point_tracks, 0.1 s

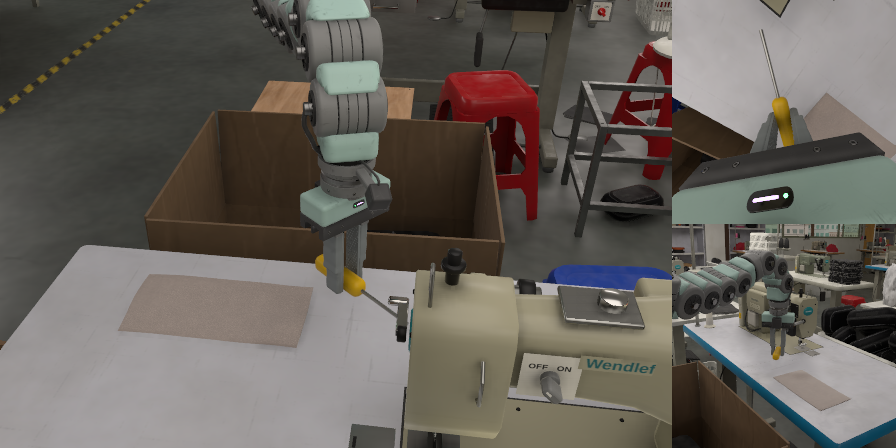R 12 72 926, -1 83 56, -77 35 -54, 23. Base. Camera 641, 0 -83 -55
0: (344.9, 201.3, 0.859)
1: (355.4, 270.1, 0.937)
2: (331.4, 282.6, 0.914)
base: (0.000, 0.000, 0.000)

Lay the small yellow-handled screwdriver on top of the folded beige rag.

0: (310.6, 198.9, 0.860)
1: (319.4, 269.7, 0.935)
2: (304.9, 279.6, 0.917)
